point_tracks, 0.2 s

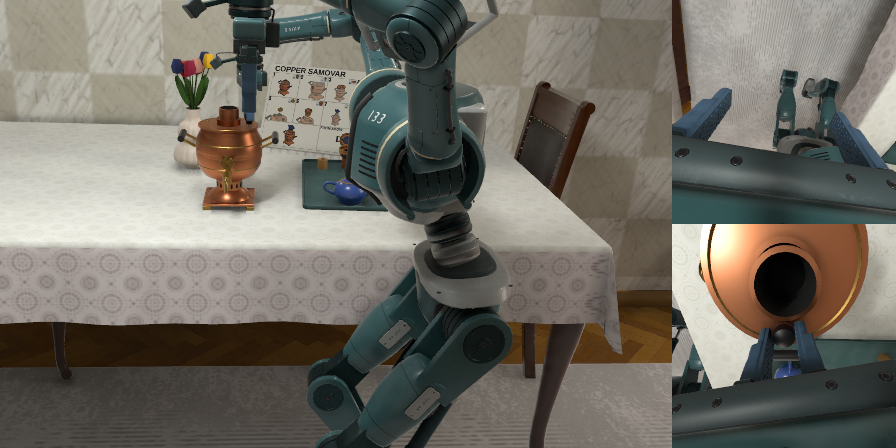R -228 -286 1892, -5 93 36, -29 -36 89, 25. L -135 -200 1128, -5 93 37, -10 -37 92, 110. Base. Camera 1466, 5 -93 -37
0: (248.2, 67.7, 1.849)
1: (249.7, 115.8, 1.873)
2: (246.5, 111.9, 1.912)
10: (248.9, 15.5, 1.083)
11: (249.2, 86.7, 1.188)
12: (248.0, 104.0, 1.068)
base: (0.000, 0.000, 0.000)

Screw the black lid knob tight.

0: (248.3, 68.5, 1.849)
1: (247.4, 116.9, 1.868)
2: (248.8, 112.3, 1.918)
10: (248.7, 15.4, 1.084)
11: (249.0, 86.7, 1.188)
12: (247.8, 103.9, 1.068)
